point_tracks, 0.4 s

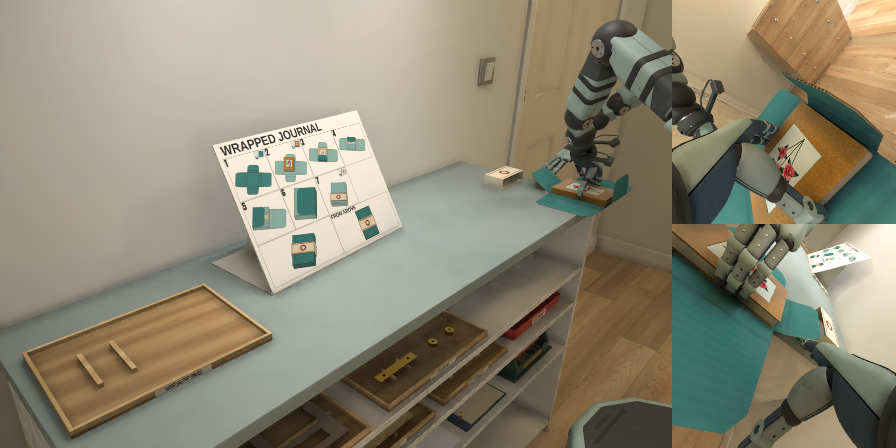R 710 -139 1667, 0 91 41, -92 16 -37, 81, tips 14 -26 96, 22 119 84, 4 129 86, -15 122 81. L 704 -93 1504, 0 91 41, -73 28 -63, 81, tips 14 17 100, 18 -96 100, 3 -96 102, -10 -96 99. Base. Camera 1397, 0 -91 -40
0: (571.5, 140.2, 1.618)
1: (576.6, 175.9, 1.685)
2: (551.9, 180.1, 1.648)
3: (0.014, -0.026, 0.096)
4: (0.022, 0.119, 0.084)
5: (0.004, 0.129, 0.086)
6: (-0.015, 0.122, 0.081)
10: (595.8, 148.2, 1.454)
11: (579.1, 194.3, 1.472)
12: (594.6, 185.5, 1.535)
13: (0.014, 0.017, 0.100)
14: (0.018, -0.096, 0.100)
15: (0.003, -0.096, 0.102)
16: (-0.010, -0.096, 0.099)
base: (0.000, 0.000, 0.000)

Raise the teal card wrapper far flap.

0: (572.9, 136.5, 1.607)
1: (578.0, 172.6, 1.674)
2: (553.1, 176.8, 1.637)
3: (0.015, -0.026, 0.095)
4: (0.023, 0.120, 0.081)
5: (0.004, 0.128, 0.086)
6: (-0.015, 0.122, 0.082)
10: (595.8, 148.8, 1.455)
11: (579.1, 194.8, 1.473)
12: (594.6, 186.2, 1.536)
13: (0.012, -0.005, 0.105)
14: (0.018, -0.084, 0.105)
15: (0.003, -0.090, 0.103)
16: (-0.010, -0.093, 0.100)
